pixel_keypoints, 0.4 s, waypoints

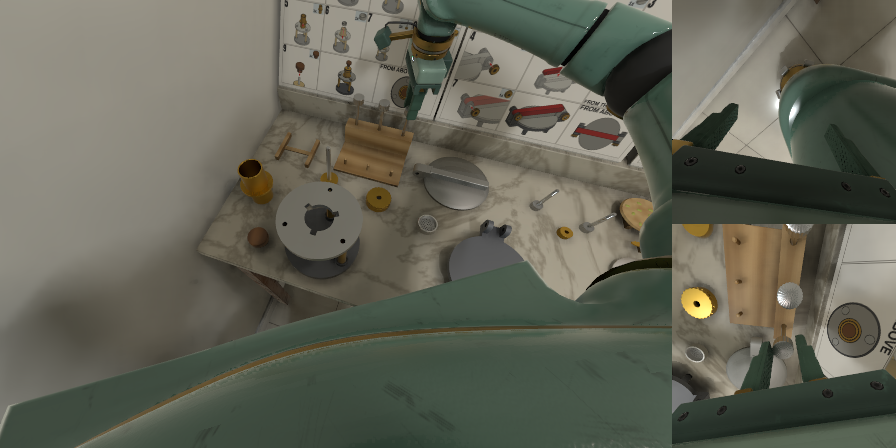R 166 -257 563, 0 44 90, -2 -90 44, 30. L -240 453 762, 0 44 90, 97 -23 11, 110. Base. Head -15 64. Camera 1352, 0 -44 -90

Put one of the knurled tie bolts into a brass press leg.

R591241498575335503572317494 B500500500 E500500
